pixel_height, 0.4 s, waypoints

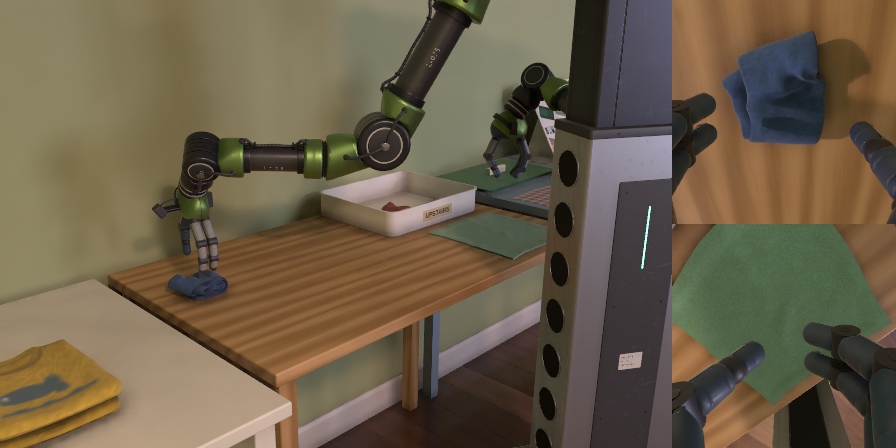R 429 427 1734, 0 100 0, 100 0 8, 27, tips 0 -22 146, 12 21 146, -12 21 146. L -298 508 1362, 0 100 0, -55 0 84, 95, tips 0 56 146, 12 -55 147, -12 -55 146. Base. Camera 589, 0 31 95, 100 1 0

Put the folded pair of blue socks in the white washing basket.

R505170162500500500501t500500500i500500500m500500500 L196265059500500500515t500510500i500489500m500490500 B500500500
